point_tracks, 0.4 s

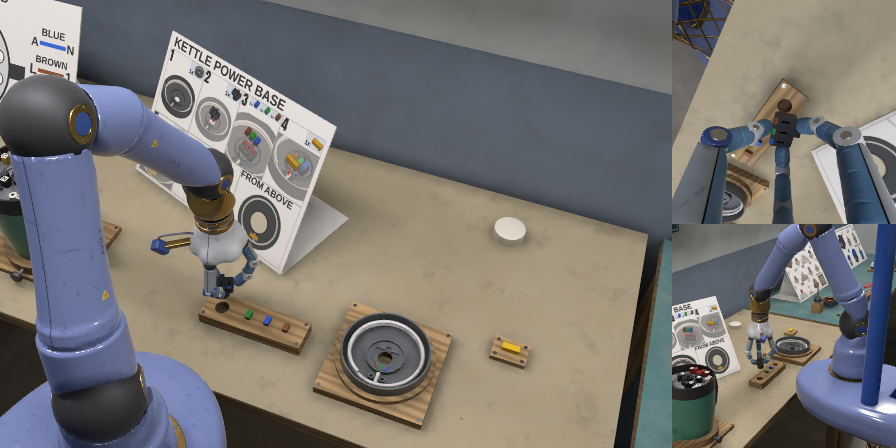R -186 95 1285, -1 67 75, 26 -72 65, 30, tips 0 -23 146, 21 11 146, -19 9 145. Base. Camera 1117, 1 -67 -74
0: (216.1, 232.9, 1.196)
1: (218.3, 291.6, 1.269)
2: (228.9, 268.8, 1.301)
3: (0.000, -0.023, 0.146)
4: (0.021, 0.011, 0.146)
5: (-0.019, 0.009, 0.145)
base: (0.000, 0.000, 0.000)

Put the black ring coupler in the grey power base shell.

0: (238.6, 236.4, 1.181)
1: (240.4, 291.8, 1.260)
2: (248.8, 275.9, 1.282)
3: (0.000, -0.022, 0.145)
4: (0.017, 0.010, 0.144)
5: (-0.018, 0.009, 0.144)
